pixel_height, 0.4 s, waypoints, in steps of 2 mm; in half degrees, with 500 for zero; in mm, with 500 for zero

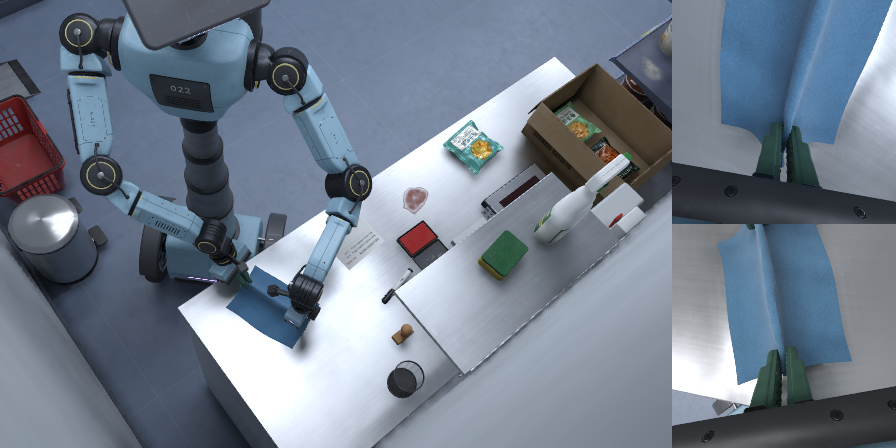R -55 1683 607, 43 87 -26, -51 0 -86, 7. L 99 1686 516, 0 100 0, 51 0 86, 8. Camera 2644, 10 90 43, 99 -12 0

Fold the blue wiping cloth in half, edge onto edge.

R232291511501500500498 L289326510501500500499
